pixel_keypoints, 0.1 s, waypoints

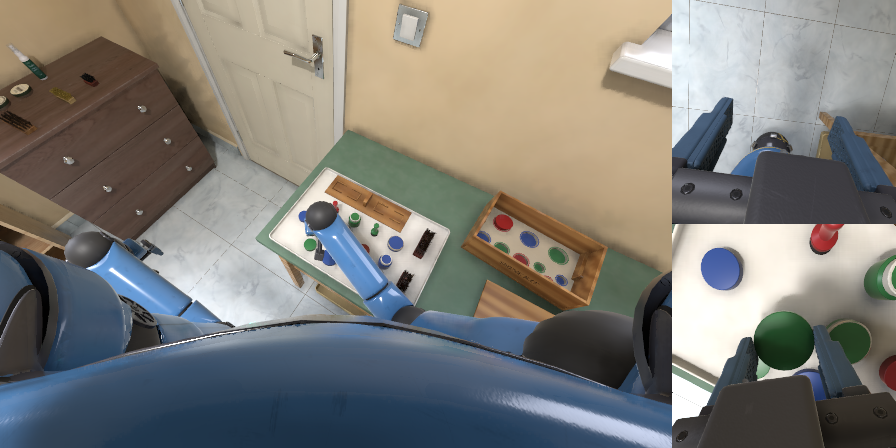R -44 21 838, -4 17 98, 99 -11 6, 56. L -545 117 726, -24 29 93, 57 -73 37, 94. Base. Camera 817, 0 -46 -89

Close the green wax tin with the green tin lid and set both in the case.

R508502483495512486516509485 L284550501323537501289585501 B500500500
